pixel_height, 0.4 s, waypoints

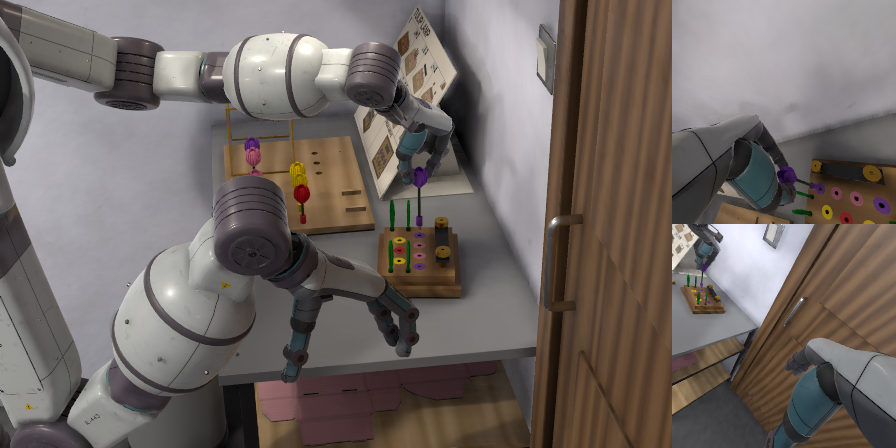R -15 810 1117, 0 100 0, 91 0 42, 119, tips 21 -13 152, 30 130 154, 6 130 155. L 119 896 1774, -11 98 17, -81 1 -59, 12, tips 21 -34 153, 23 -77 155, 9 -56 79. Base. Camera 1068, -2 49 87, 100 3 0

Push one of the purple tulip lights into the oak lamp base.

L419174163500500500488t501490498i501509498m500500500 B500500500
